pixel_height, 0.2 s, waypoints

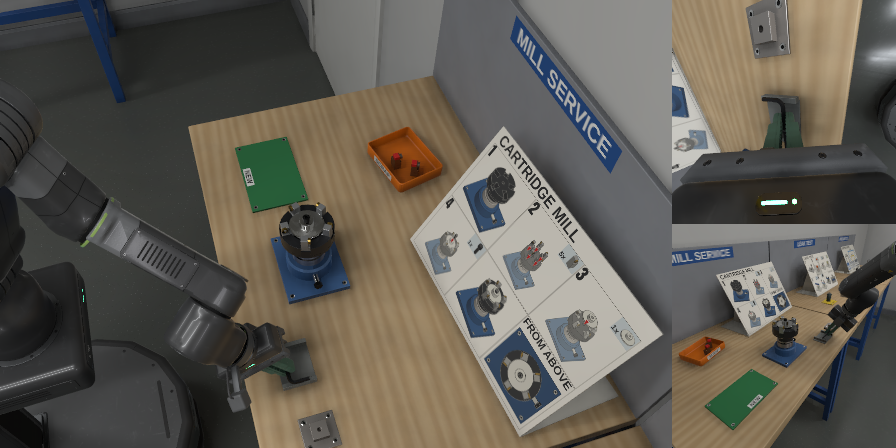R -92 992 431, 48 87 14, -83 50 -24, 5. Camera 1025, 0 80 59, 100 0 0

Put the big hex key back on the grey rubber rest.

R284367026500500500515
